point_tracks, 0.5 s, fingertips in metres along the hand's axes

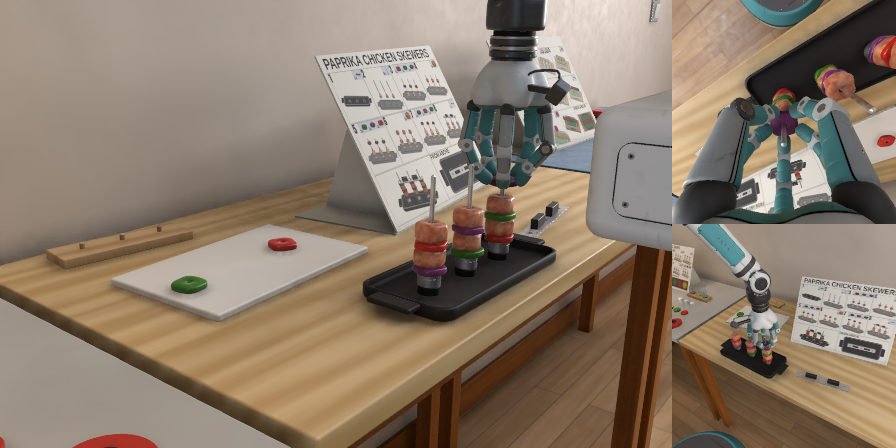R 225 -67 958, 0 96 29, -83 -16 53, 30, tips 0 -22 146, 23 -8 147, 14 19 146, -14 19 146, -22 -7 146. Base. Camera 334, 0 -96 -29
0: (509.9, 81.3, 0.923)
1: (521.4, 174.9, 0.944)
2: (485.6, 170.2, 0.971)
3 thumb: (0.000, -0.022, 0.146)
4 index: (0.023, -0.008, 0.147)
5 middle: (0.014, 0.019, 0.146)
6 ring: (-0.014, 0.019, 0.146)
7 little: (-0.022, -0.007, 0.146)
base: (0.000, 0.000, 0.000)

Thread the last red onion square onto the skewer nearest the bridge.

0: (509.4, 92.3, 0.927)
1: (521.5, 185.3, 0.948)
2: (484.3, 180.1, 0.975)
3 thumb: (0.000, -0.023, 0.147)
4 index: (0.024, -0.008, 0.147)
5 middle: (0.014, 0.020, 0.146)
6 ring: (-0.014, 0.020, 0.146)
7 little: (-0.023, -0.007, 0.146)
